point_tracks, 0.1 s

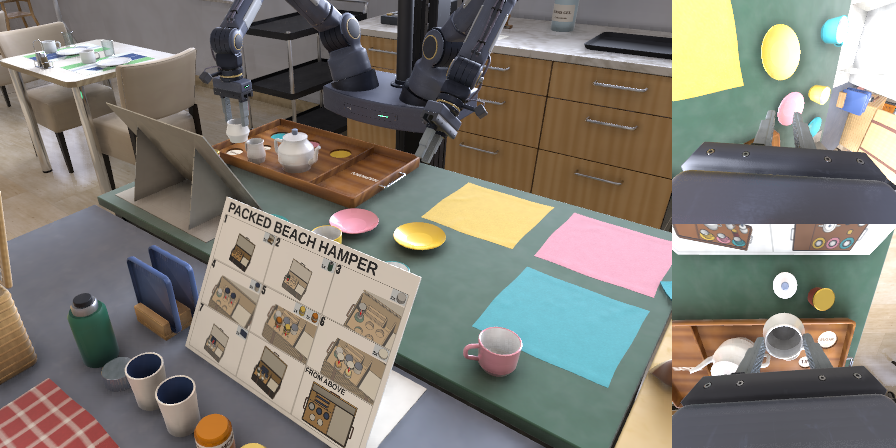R -290 -304 1590, 3 86 51, -82 -27 51, 55. L 216 -169 1340, -44 90 2, -58 -27 -77, 25. Base. Camera 711, -3 -86 -51
0: (230.4, 78.0, 1.529)
1: (245.1, 121.2, 1.571)
2: (226.5, 116.7, 1.609)
10: (444.6, 110.4, 1.337)
11: (418.6, 150.9, 1.322)
12: (427.0, 157.6, 1.357)
base: (0.000, 0.000, 0.000)

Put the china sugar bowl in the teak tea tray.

0: (227.9, 74.6, 1.561)
1: (240.5, 117.0, 1.603)
2: (226.2, 112.8, 1.640)
10: (444.7, 110.4, 1.337)
11: (418.7, 150.9, 1.322)
12: (427.0, 157.7, 1.357)
